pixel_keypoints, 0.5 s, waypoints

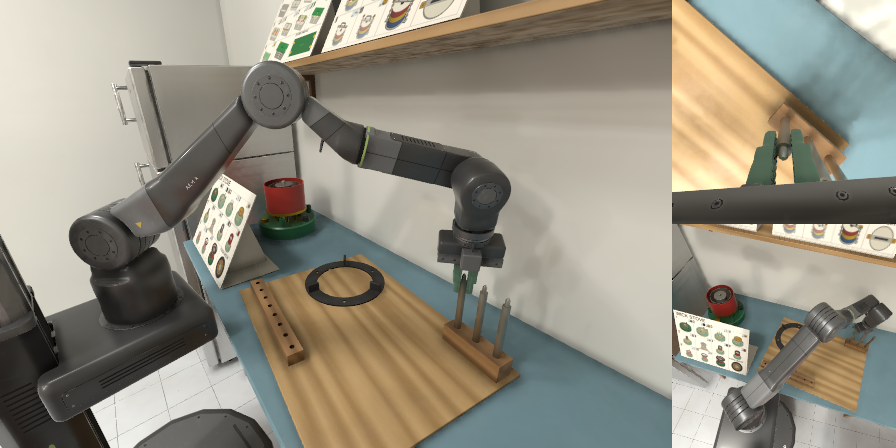R 259 126 626, 10 84 53, 96 7 -28, 13. Base. Camera 520, -4 -92 -39

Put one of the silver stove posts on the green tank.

R635501483619574483634577486 B500500500
